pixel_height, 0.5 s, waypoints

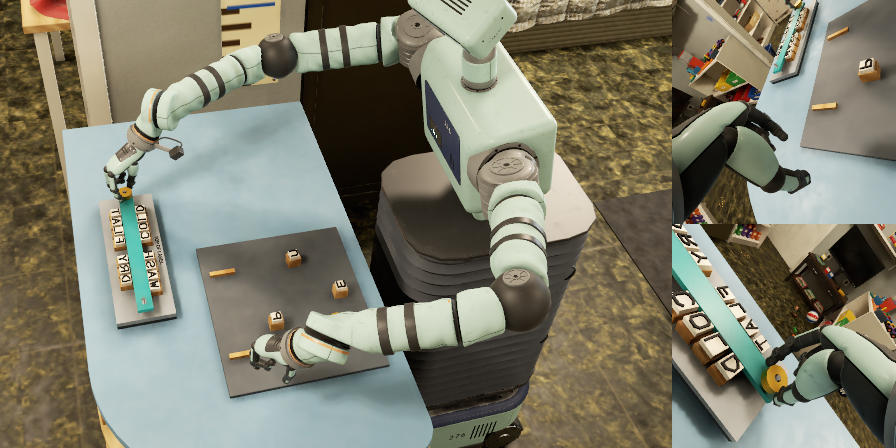R -345 1252 1263, -1 100 -1, -88 -1 -48, 7, tips -2 25 105, 27 52 106, 6 37 59. L -17 1203 805, 0 100 0, 90 0 -43, 27, tips 12 -12 104, 13 -67 105, 5 -36 62. Base. Camera 1308, 5 72 69, 100 -8 0

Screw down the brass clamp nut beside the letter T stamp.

R124191056500500500514t516491500i485510500m500500500 L271370105t500500500i500500500m500500500 B500500500
